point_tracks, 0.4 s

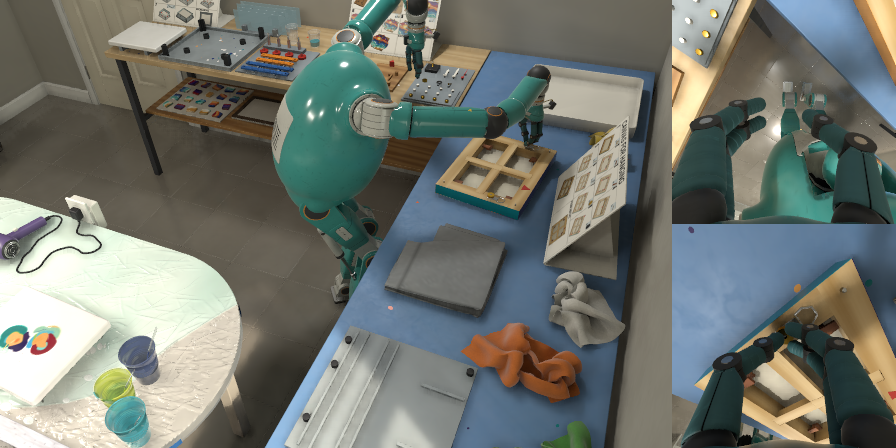R 661 -292 1997, 7 75 66, 35 60 -72, 1, tips 0 -8 145, 12 9 147, -12 11 147. L 278 -540 2031, 7 74 67, 18 65 -73, 40, tips 0 29 146, 12 -28 147, -12 -28 147. Base. Camera 2027, -7 -74 -67
0: (532.1, 107.6, 1.918)
1: (525.0, 136.6, 2.005)
2: (528.6, 139.7, 1.990)
3: (0.000, -0.008, 0.145)
4: (0.012, 0.009, 0.147)
5: (-0.012, 0.011, 0.147)
10: (415.1, 36.3, 1.950)
11: (416.7, 72.9, 2.009)
12: (412.0, 65.1, 2.053)
13: (0.000, 0.029, 0.146)
14: (0.012, -0.028, 0.147)
15: (-0.012, -0.028, 0.147)
base: (0.000, 0.000, 0.000)

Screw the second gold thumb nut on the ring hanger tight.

0: (532.0, 109.0, 1.923)
1: (527.6, 138.1, 2.008)
2: (525.5, 140.9, 1.996)
3: (0.000, 0.018, 0.128)
4: (0.012, -0.016, 0.134)
5: (-0.012, -0.014, 0.134)
10: (415.3, 36.3, 1.950)
11: (416.9, 72.9, 2.009)
12: (412.1, 65.0, 2.053)
